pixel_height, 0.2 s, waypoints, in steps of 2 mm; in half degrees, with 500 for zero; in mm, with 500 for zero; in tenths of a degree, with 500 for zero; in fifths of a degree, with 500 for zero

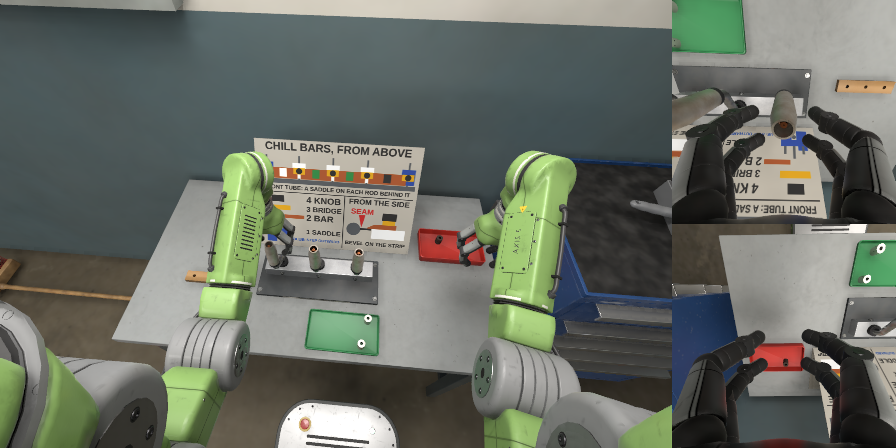R 324 614 342, 0 100 0, -100 0 8, 40, tips 18 -28 147, 18 28 147, -18 28 146, -18 -28 146. L -163 669 405, 0 100 0, -100 0 9, 54, tips 19 34 146, 18 -36 146, -18 -31 146, -18 31 146. Base. Head 5 55. Camera 1638, 0 82 57, 100 0 0

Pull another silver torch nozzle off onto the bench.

R478255512t500500500i500500500m500500500r500500500 L271243485500500500494t500498500i500504500m500499500r500501500 B500500500 E500500
